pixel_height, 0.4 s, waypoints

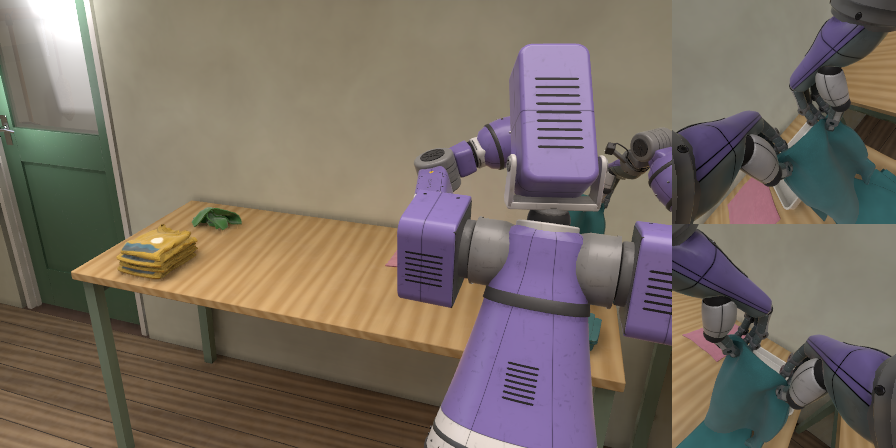R 653 538 1366, -27 96 5, 16 0 99, 2, tips 15 43 122, 22 59 125, 4 59 125, -13 55 122. L 570 522 1400, -4 100 3, -62 0 -78, 5, tips 16 -42 122, 22 -62 125, 4 -62 124, -13 -58 122. Base. Camera 879, -1 39 92, 100 1 0

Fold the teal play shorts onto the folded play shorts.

R596203338500500500499t502513495i499489496m500496498r500500500 L559193355500500500495t501488495i499511497m499503499r500500500 B500500500
